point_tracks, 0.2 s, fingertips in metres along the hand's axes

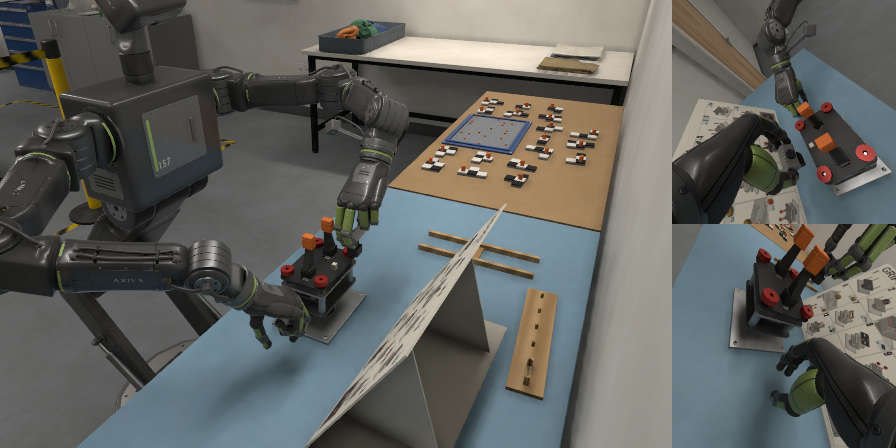R -100 200 893, 2 87 50, 87 -26 42, 30, tips 15 24 124, 24 70 125, 6 69 125, -10 40 66, -21 39 60. L 35 19 941, 2 87 50, 46 -45 77, 37, tips 15 -20 124, 24 -72 125, 6 -72 125, -11 -43 56, -22 -42 51. Base. Camera 673, -2 -87 -50
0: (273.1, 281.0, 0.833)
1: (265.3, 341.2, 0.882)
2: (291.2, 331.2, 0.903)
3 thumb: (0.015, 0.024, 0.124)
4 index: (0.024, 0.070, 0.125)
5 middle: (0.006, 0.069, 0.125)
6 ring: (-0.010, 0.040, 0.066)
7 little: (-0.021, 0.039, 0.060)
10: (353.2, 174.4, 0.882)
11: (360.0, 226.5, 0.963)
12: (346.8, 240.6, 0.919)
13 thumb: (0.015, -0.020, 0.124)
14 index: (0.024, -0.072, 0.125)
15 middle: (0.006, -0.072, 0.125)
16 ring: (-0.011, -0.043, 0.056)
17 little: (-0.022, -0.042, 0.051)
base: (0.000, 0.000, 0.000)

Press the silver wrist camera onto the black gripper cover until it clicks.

0: (273.3, 280.8, 0.834)
1: (265.5, 341.0, 0.882)
2: (291.4, 331.0, 0.903)
7 little: (-0.021, 0.039, 0.059)
10: (339.9, 178.9, 0.876)
11: (346.3, 232.7, 0.952)
12: (335.6, 243.3, 0.920)
13 thumb: (0.017, -0.042, 0.120)
14 index: (0.022, -0.059, 0.123)
15 middle: (0.005, -0.062, 0.122)
17 little: (-0.021, -0.041, 0.052)
